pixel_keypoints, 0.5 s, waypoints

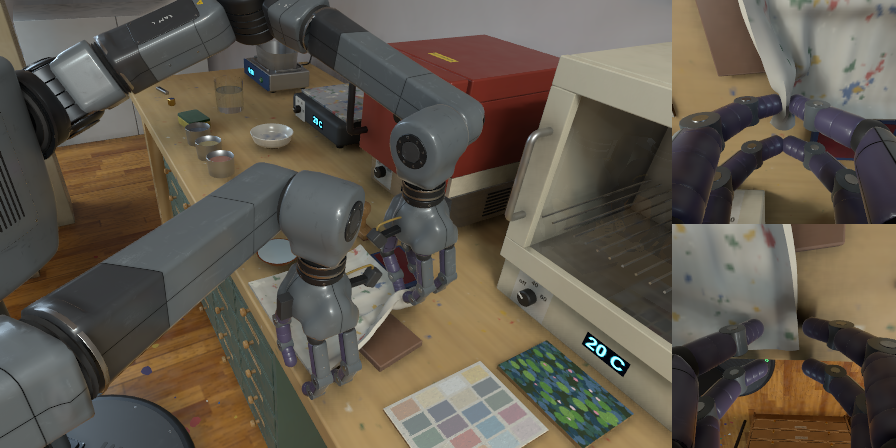R -33 204 678, -8 82 56, 52 52 -68, 35, tips 22 -27 176, 22 27 176, -22 27 176, -22 -27 176. L 131 102 778, 4 80 60, -52 -50 69, 2, tips 22 12 175, 22 -10 174, -22 -8 174, -22 7 174. Camera 568, 5 -83 -56

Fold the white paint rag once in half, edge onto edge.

R478614508467689502482720513t500506501i500494500m500493500r500506500 L583505499574586498581595503t500492496i500512495m500509496r500490496
